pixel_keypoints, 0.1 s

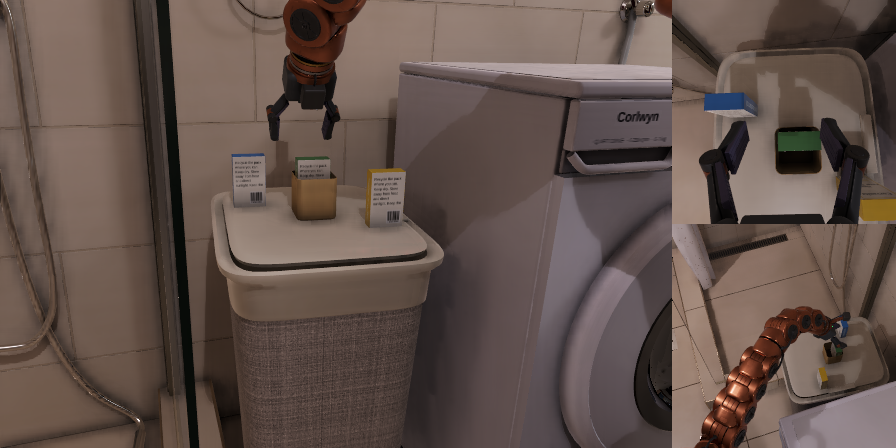R -57 -151 881, -16 58 80, 97 -6 24, 74. Camera 893, 3 -95 -32

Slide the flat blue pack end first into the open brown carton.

R452281496416357507472355507
